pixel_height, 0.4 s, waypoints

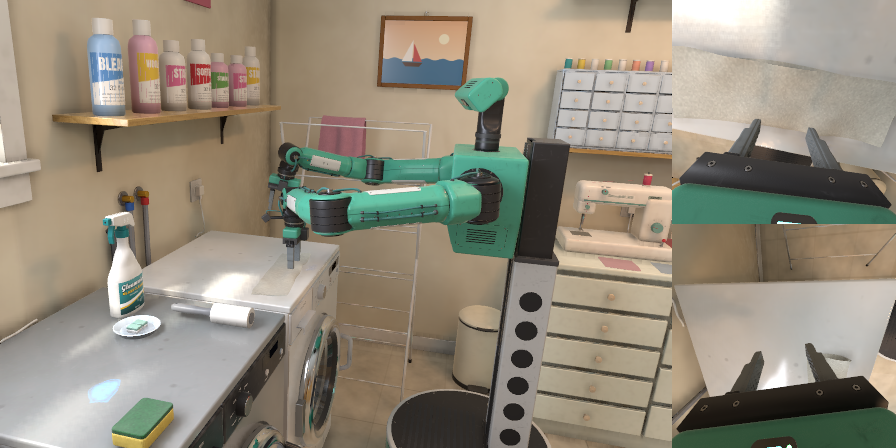R -190 452 1801, -17 98 4, 98 17 -6, 61. L -114 556 1522, 0 100 0, 17 0 98, 66. Camera 603, 1 27 96, 100 -4 0

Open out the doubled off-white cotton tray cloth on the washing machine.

R279207151 L294269015500499501500
